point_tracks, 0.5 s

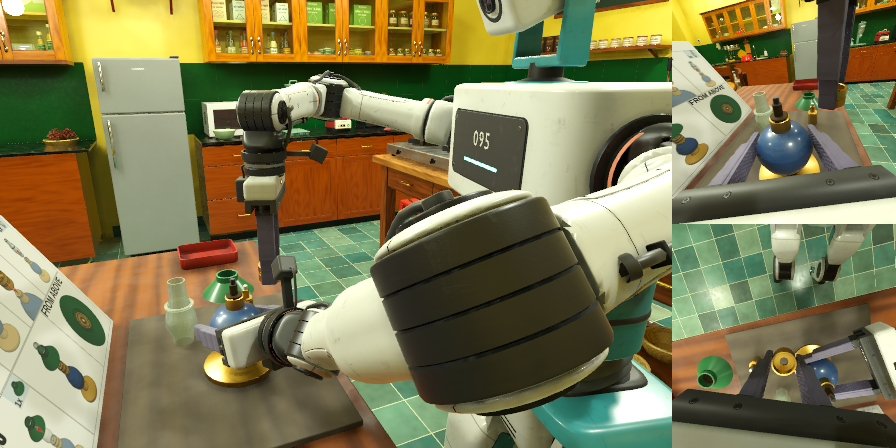R -109 78 735, 1 95 31, 1 31 -95, 41. L -164 154 687, -57 10 82, 79 -20 58, 85. Base. Camera 435, -1 -95 -31
0: (266.0, 200.3, 0.699)
1: (272.2, 262.3, 0.765)
2: (267.5, 277.2, 0.706)
10: (263.6, 329.2, 0.588)
11: (260.3, 311.0, 0.717)
12: (197.5, 333.2, 0.656)
base: (0.000, 0.000, 0.000)

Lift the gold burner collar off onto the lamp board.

0: (280.3, 248.2, 0.756)
1: (289.6, 303.9, 0.815)
2: (276.8, 316.6, 0.771)
10: (263.6, 329.0, 0.589)
11: (257.6, 311.8, 0.714)
12: (200.5, 331.9, 0.659)
